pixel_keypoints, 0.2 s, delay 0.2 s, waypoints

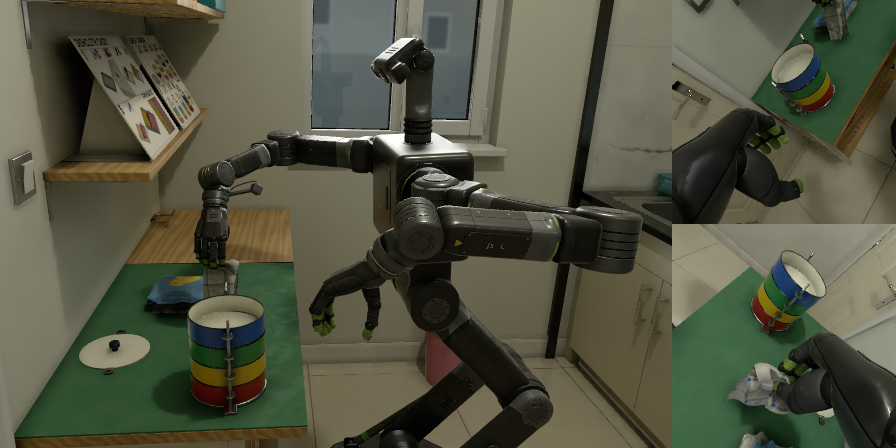R -284 98 1412, -3 95 31, 8 32 -95, 0, tips 16 45 122, 21 57 125, 4 53 124, -12 50 121, -28 52 109. L 21 170 950, -4 95 31, 92 15 -35, 50, tips 15 -15 125, 21 -79 126, 4 -80 125, -13 -79 122, -27 -82 109. Base. Camera 700, 3 -95 -31

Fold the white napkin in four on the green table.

R383489501385556503384561498t503521489i499483493m501495498r500501500l500500500 L515552501532659499491644501t500500500i500500500m500500500r500500500l500501500 B500500500
